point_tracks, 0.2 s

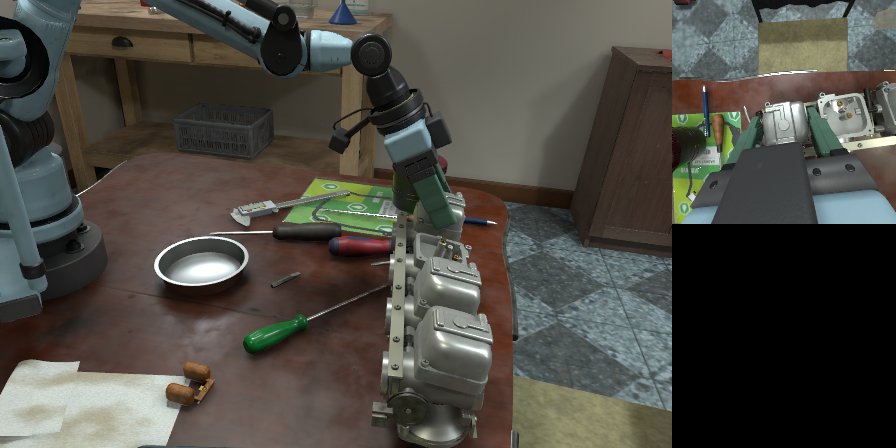R 139 -25 669, 46 81 36, -13 47 -87, 65. Camera 424, 3 -88 -48
0: (402.8, 123.4, 0.626)
1: (438.8, 190.5, 0.706)
2: (441.9, 218.5, 0.632)

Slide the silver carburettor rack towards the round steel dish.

0: (388.3, 123.2, 0.623)
1: (423.7, 190.9, 0.703)
2: (428.6, 215.8, 0.638)
